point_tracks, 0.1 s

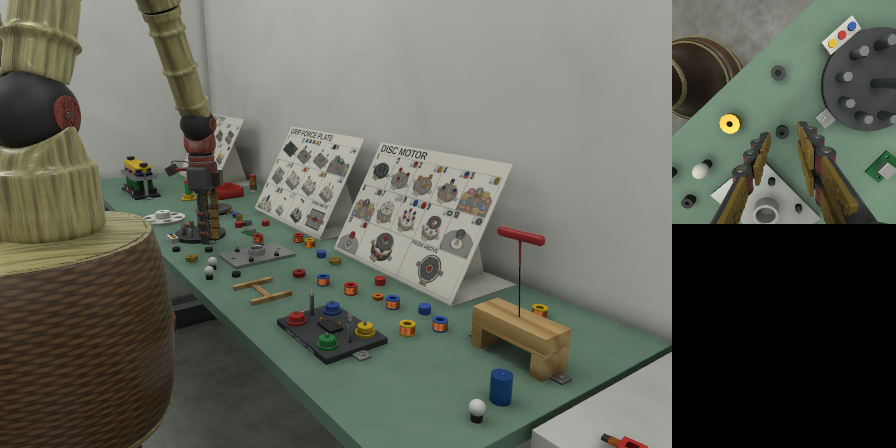R -329 25 1375, 2 96 28, 9 -28 95, 36. Base. Camera 449, -1 -96 -28
0: (202.9, 186.8, 1.341)
1: (203.3, 235.9, 1.349)
2: (210.3, 229.4, 1.402)
base: (0.000, 0.000, 0.000)

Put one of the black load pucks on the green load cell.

0: (203.0, 189.1, 1.342)
1: (203.5, 238.2, 1.349)
2: (210.3, 231.6, 1.403)
